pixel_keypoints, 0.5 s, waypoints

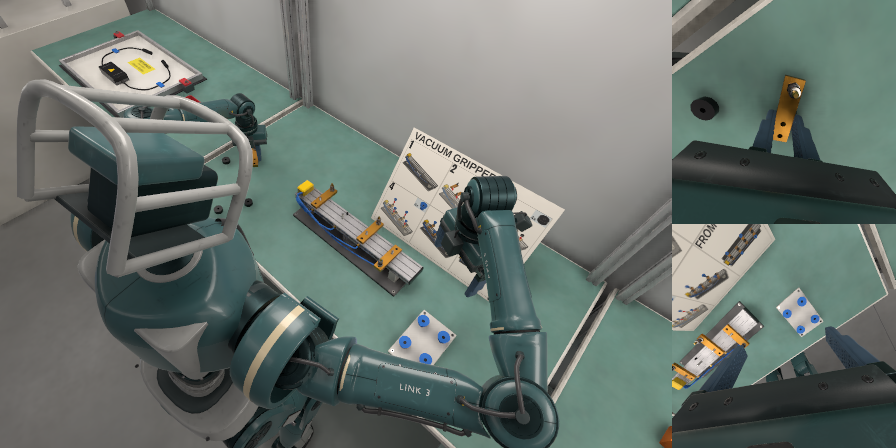R 238 82 750, 0 60 80, 33 75 -57, 110. L -284 -233 1313, 1 60 80, 100 -7 4, 23. Base. Camera 923, 0 -60 -80

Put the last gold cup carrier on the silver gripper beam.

L416345449425390450419389454 B500500500
